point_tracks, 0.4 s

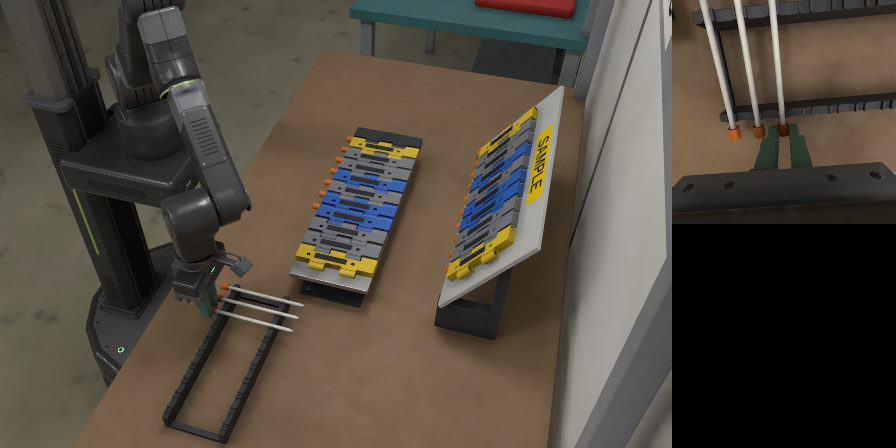R -230 149 1230, 1 71 70, -31 67 -68, 12. Base. Camera 1009, -1 -71 -70
0: (197.2, 260.6, 1.146)
1: (211.3, 299.0, 1.241)
2: (203.6, 312.3, 1.219)
base: (0.000, 0.000, 0.000)

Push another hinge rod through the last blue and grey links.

0: (196.1, 250.6, 1.137)
1: (209.0, 292.3, 1.228)
2: (204.1, 300.6, 1.215)
